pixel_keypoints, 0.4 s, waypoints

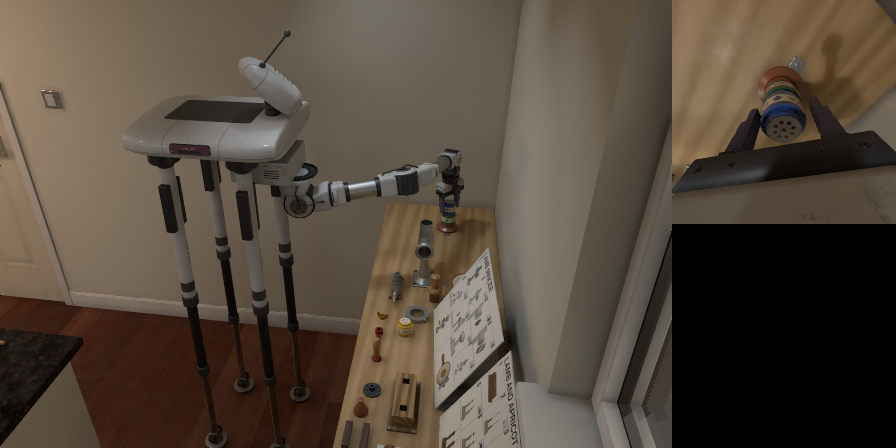R 463 -68 2321, 7 85 53, 82 -35 45, 67. Base. Camera 1235, -3 -86 -51

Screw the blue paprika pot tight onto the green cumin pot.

R612435500611482492611465507 B500500500
